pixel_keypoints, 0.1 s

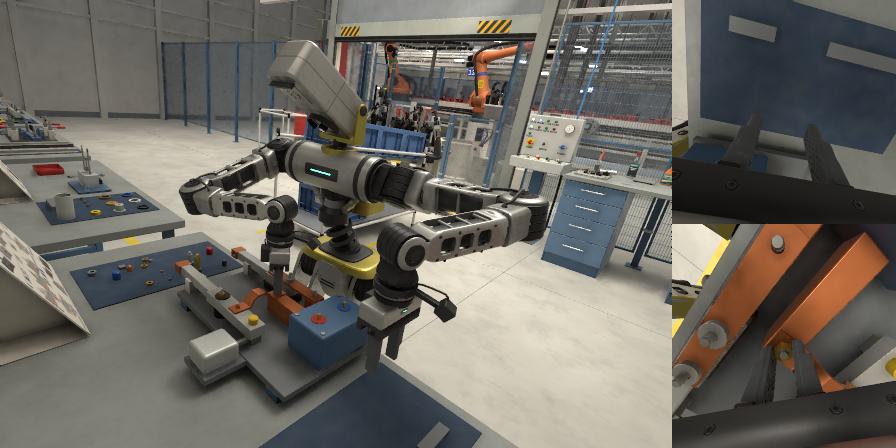R -148 161 941, -10 93 34, 15 35 -92, 19. L 79 229 632, -10 93 34, -70 18 -69, 45. Base. Camera 588, 10 -93 -34

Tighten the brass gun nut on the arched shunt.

R443528500439585505443600495 L556607500533710500556686500 B500500500
